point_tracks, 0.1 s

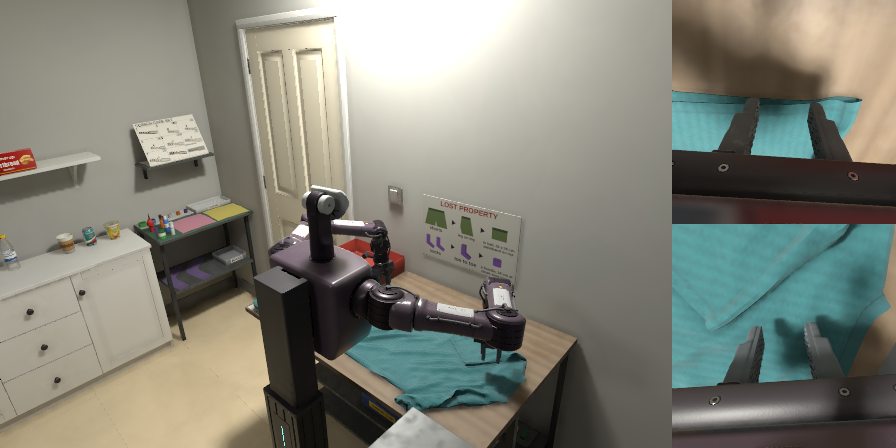R 529 457 1499, 11 90 43, 90 10 -43, 36. L 215 285 1946, 14 93 34, 72 -33 61, 44. Base. Camera 1100, -7 -92 -39
0: (491.5, 328.9, 1.447)
1: (481.2, 354.9, 1.511)
2: (498.5, 358.6, 1.487)
10: (380.6, 263.0, 1.905)
11: (388.2, 284.3, 1.965)
12: (378.8, 290.4, 1.927)
base: (0.000, 0.000, 0.000)

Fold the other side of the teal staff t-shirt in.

0: (487.4, 327.8, 1.457)
1: (477.7, 352.9, 1.524)
2: (494.3, 358.3, 1.493)
10: (383.6, 263.0, 1.912)
11: (391.1, 284.2, 1.972)
12: (381.8, 290.2, 1.933)
